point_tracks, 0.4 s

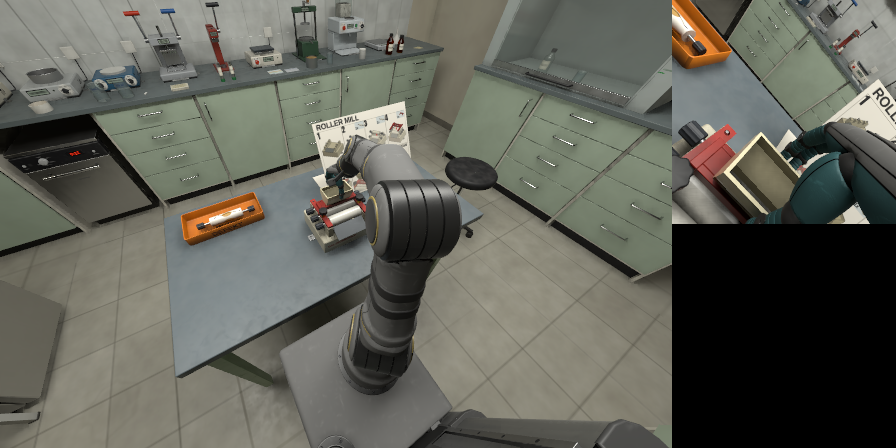R -1 -111 722, 3 64 77, -50 -66 57, 59, tips 13 3 105, 18 74 105, 3 74 105. Base. Head -29 50. Camera 643, 0 -65 -76
0: (333.5, 156.2, 0.630)
1: (340.9, 195.8, 0.699)
2: (328.8, 181.9, 0.744)
3: (0.013, 0.003, 0.105)
4: (0.018, 0.074, 0.105)
5: (0.003, 0.074, 0.105)
base: (0.000, 0.000, 0.000)
head: (-0.511, 0.869)

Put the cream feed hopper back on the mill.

0: (333.4, 154.0, 0.624)
1: (341.9, 195.2, 0.691)
2: (327.9, 179.2, 0.742)
3: (0.013, -0.003, 0.105)
4: (0.018, 0.082, 0.105)
5: (0.003, 0.081, 0.105)
head: (-0.510, 0.868)
